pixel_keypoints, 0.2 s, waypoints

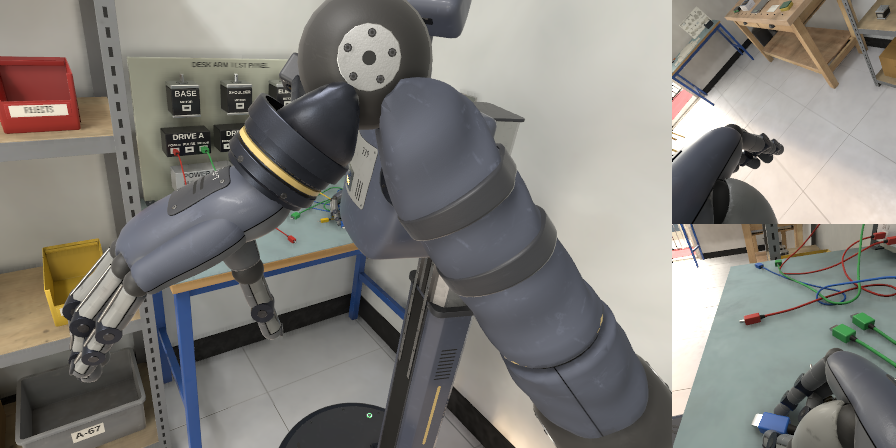R 24 -8 1441, 1 97 -25, -99 -3 -15, 4, tips 16 32 125, 15 60 126, 6 43 74, -10 40 66, -21 39 59. L -106 78 319, -9 88 46, 97 -3 24, 96, tips 15 12 123, 21 -106 124, 4 -106 125, -13 -107 122, -28 -104 102. Base. Camera 666, 9 -88 -46

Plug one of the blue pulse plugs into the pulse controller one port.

R506445500509496500504496501t500514495i502485495m500500497r500500498l501500497 L342429501 B500500500
